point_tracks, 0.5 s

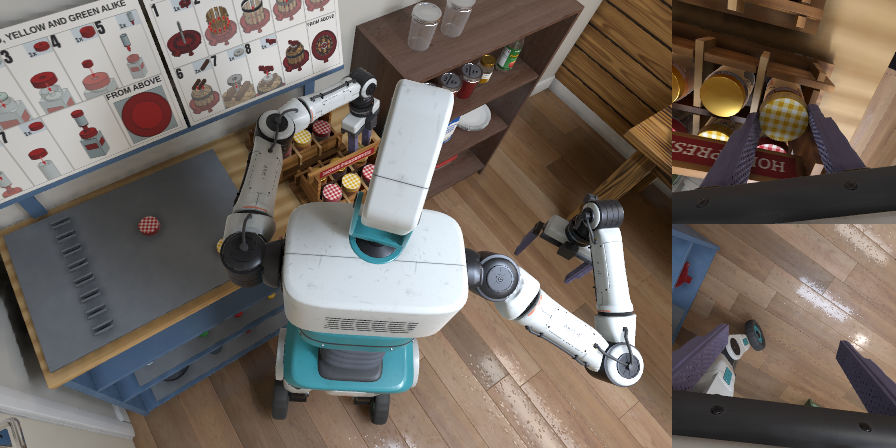R 538 103 1186, -8 47 88, 84 50 -20, 128. L 72 -224 1402, 2 54 84, 57 -70 44, 57. Base. Camera 2054, 8 -48 -88
0: (567.0, 242.4, 1.081)
1: (516.5, 248.0, 1.201)
2: (569.7, 277.8, 1.171)
10: (359.5, 121.1, 1.301)
11: (365.3, 142.0, 1.418)
12: (351.6, 157.7, 1.385)
base: (0.000, 0.000, 0.000)

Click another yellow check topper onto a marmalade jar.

10: (358.8, 122.8, 1.308)
11: (363.8, 144.3, 1.423)
12: (351.9, 158.1, 1.394)
